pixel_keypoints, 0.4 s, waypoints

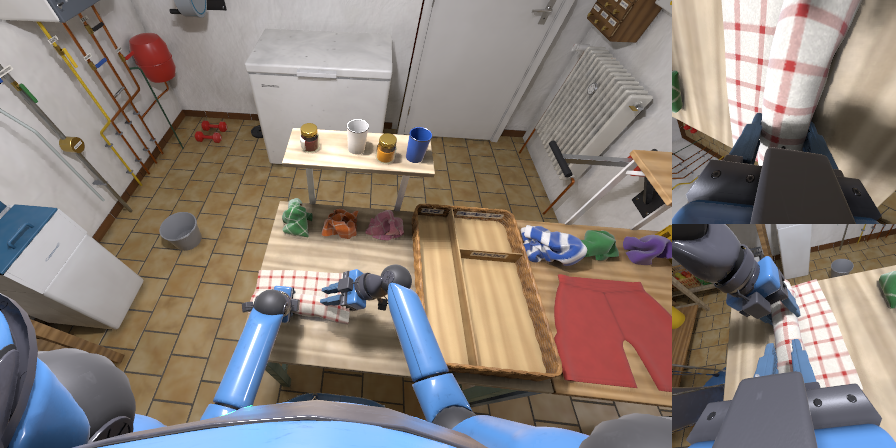R -26 206 832, -76 31 57, 10 -81 58, 23. L -147 246 912, 4 23 97, -10 97 -23, 57. Base. Head 6 54. Camera 918, 0 -59 -81

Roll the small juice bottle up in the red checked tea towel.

R524594500489619497491593503 L446599517451631496455598511 B500500500
